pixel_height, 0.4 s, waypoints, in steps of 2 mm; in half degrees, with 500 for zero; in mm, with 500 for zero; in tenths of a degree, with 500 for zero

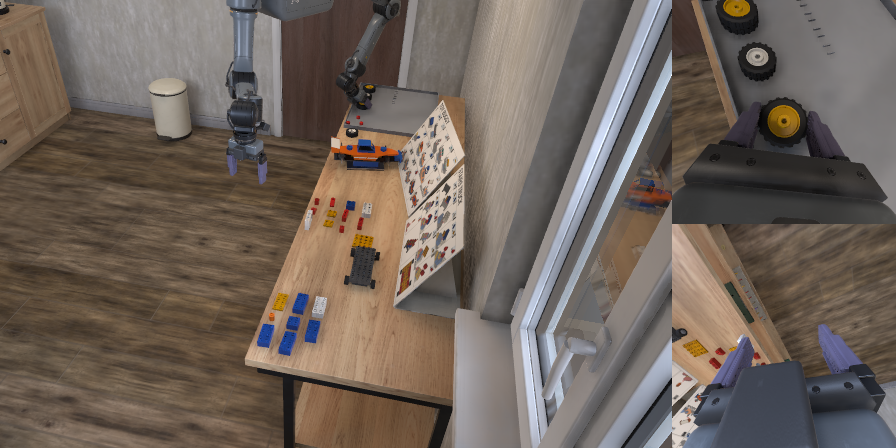R -229 901 1387, 0 100 0, -92 0 40, 94. L 188 1098 2362, 47 71 52, 75 -1 -66, 63. Base. Camera 1885, 3 61 79, 100 -5 0

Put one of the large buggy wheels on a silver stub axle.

R247174492 L367099413495500504490
